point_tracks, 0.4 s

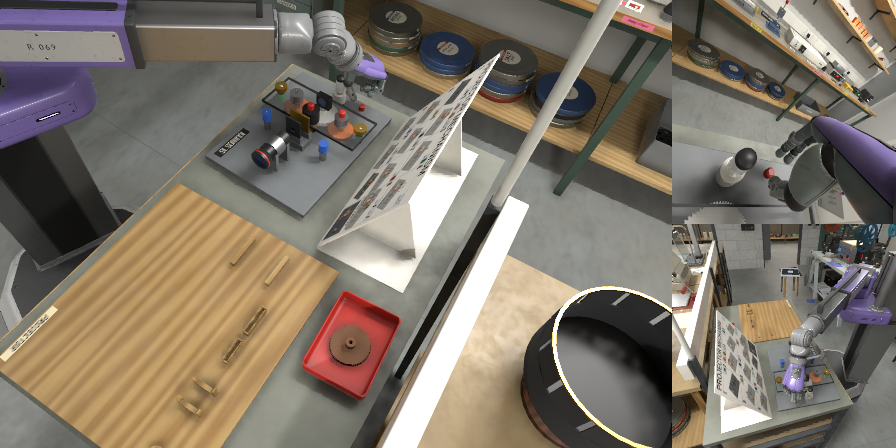R 60 -307 1144, -6 56 83, 85 -40 33, 26, tips 15 27 122, 23 68 123, 7 68 123, -8 32 78, -18 32 70. Base. Camera 842, 6 -56 -83
0: (366.5, 48.2, 1.045)
1: (352.2, 94.9, 1.137)
2: (368.5, 88.9, 1.152)
3: (0.015, 0.027, 0.122)
4: (0.023, 0.068, 0.123)
5: (0.007, 0.068, 0.123)
6: (-0.008, 0.032, 0.078)
7: (-0.018, 0.032, 0.070)
base: (0.000, 0.000, 0.000)

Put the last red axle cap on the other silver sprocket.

0: (366.2, 54.5, 1.058)
1: (352.3, 100.2, 1.150)
2: (368.1, 94.0, 1.165)
3: (0.015, 0.028, 0.122)
6: (-0.009, 0.031, 0.077)
7: (-0.018, 0.032, 0.071)
